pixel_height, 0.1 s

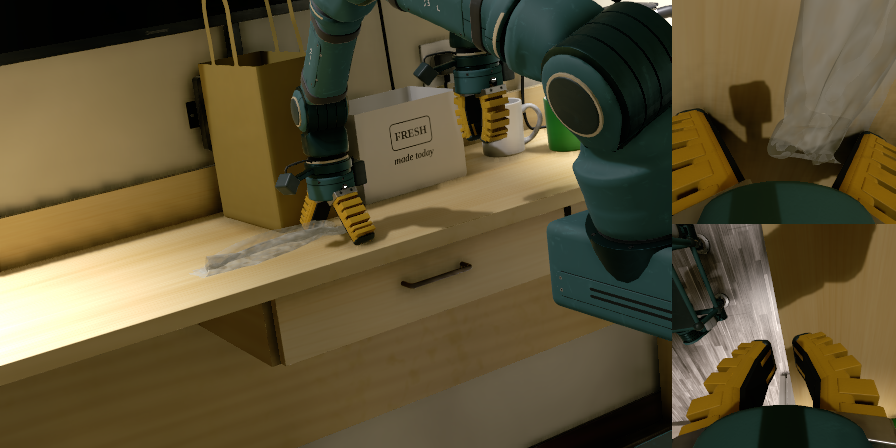R 175 323 1631, 0 100 0, -51 0 86, 18. L -59 444 1606, 0 100 0, -59 0 81, 87. Camera 444, -4 26 97, 99 14 0

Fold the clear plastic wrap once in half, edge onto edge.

R483131122500500500498 L340239000500506500500
